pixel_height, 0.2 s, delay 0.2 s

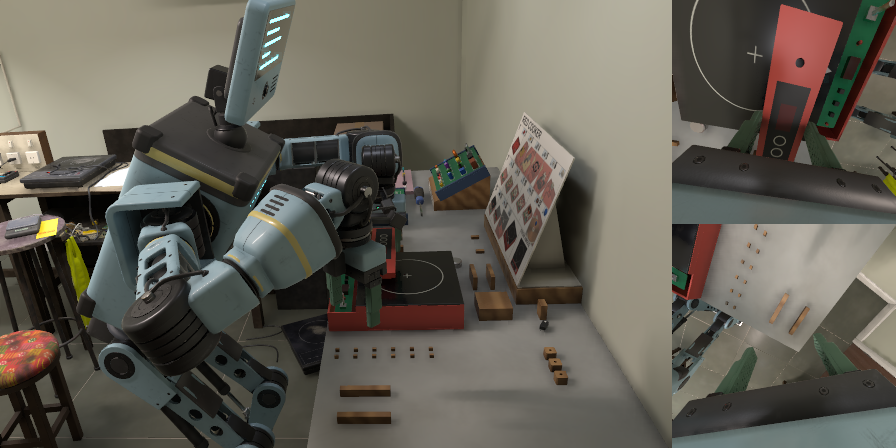R -6 477 766, -1 100 0, 64 1 -77, 80. L 68 566 1171, 1 100 0, -99 1 11, 59. Base. Camera 673, -3 39 92, 100 7 0

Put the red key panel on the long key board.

R353306197 L359258106501497500490
